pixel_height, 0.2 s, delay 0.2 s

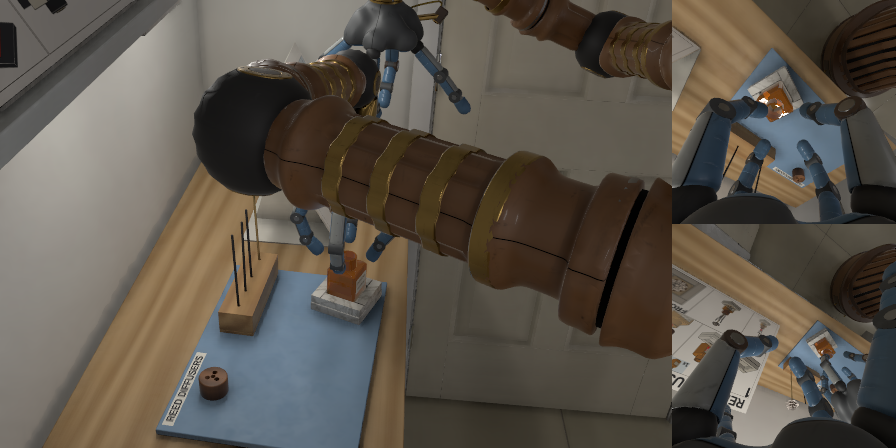R 87 491 1179, 0 100 0, -33 0 -94, 29, tips 0 -25 179, 146 0 158, 0 24 178, -146 0 158. L 28 646 957, 0 100 0, 98 0 -19, 67, tips 0 44 179, 44 0 179, 0 -43 179, -44 -1 179. Camera 787, 1 53 85, 100 -2 0

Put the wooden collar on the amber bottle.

R379103295500500500501t500500500i500500500m500500500r500500500 L335256145500465500501i499500500m500500500r500500500
